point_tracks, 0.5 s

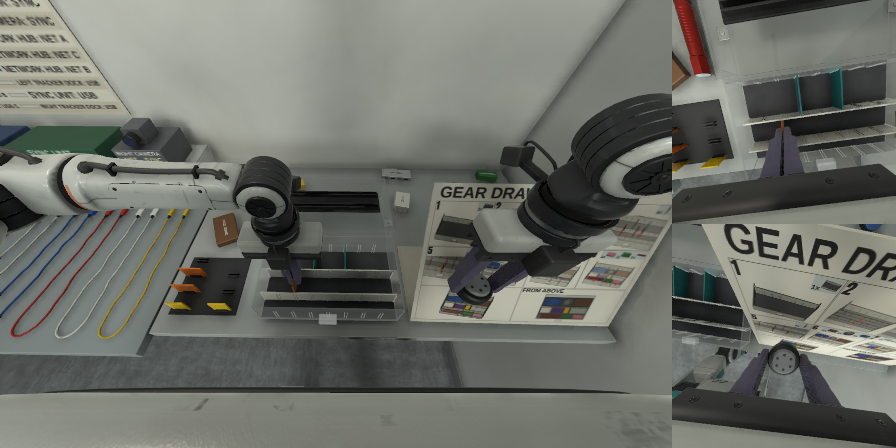R 234 100 377, 0 61 79, 100 0 0, 56. L -89 115 483, 0 62 79, 100 1 -1, 2. Base. Head 0 52. Camera 515, 0 -62 -79
0: (520.4, 244.0, 0.283)
1: (451.3, 282.4, 0.378)
2: (496.5, 282.5, 0.377)
10: (284.1, 246.4, 0.389)
11: (298.9, 276.2, 0.483)
12: (288.9, 276.0, 0.483)
base: (0.000, 0.000, 0.000)
head: (0.001, 0.907)

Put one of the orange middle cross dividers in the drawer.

0: (520.5, 244.0, 0.283)
1: (453.4, 282.4, 0.377)
2: (494.4, 282.5, 0.377)
10: (286.5, 253.7, 0.408)
11: (300.0, 281.0, 0.503)
12: (291.1, 280.9, 0.503)
head: (0.003, 0.906)
